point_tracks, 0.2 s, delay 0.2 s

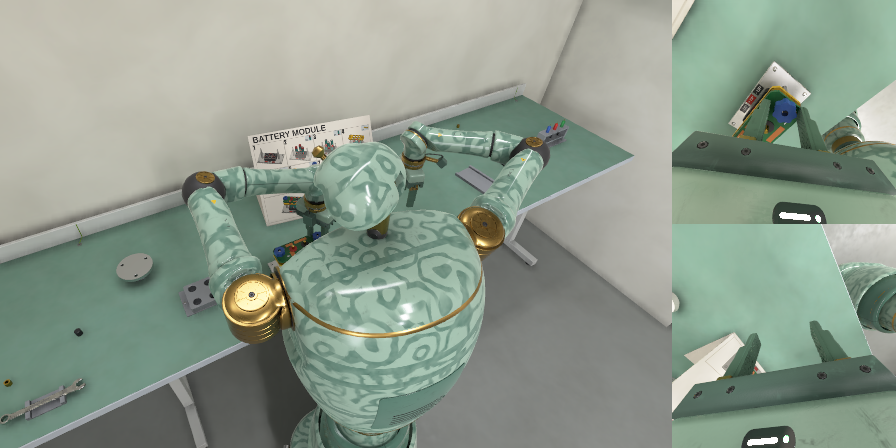R 222 -92 1254, -2 70 71, 14 70 -70, 70. L -56 33 1187, -2 71 71, 84 40 -37, 39. Base. Camera 966, 2 -71 -71
0: (411.4, 162.9, 1.168)
1: (401.9, 184.8, 1.285)
2: (409.5, 203.5, 1.222)
10: (315.5, 204.3, 1.102)
11: (324.3, 238.1, 1.176)
12: (308.2, 230.1, 1.198)
base: (0.000, 0.000, 0.000)

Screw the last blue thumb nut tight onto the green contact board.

0: (411.4, 162.9, 1.168)
1: (401.9, 184.7, 1.284)
2: (409.4, 203.4, 1.222)
10: (315.7, 204.4, 1.102)
11: (325.7, 232.0, 1.194)
12: (306.7, 236.0, 1.181)
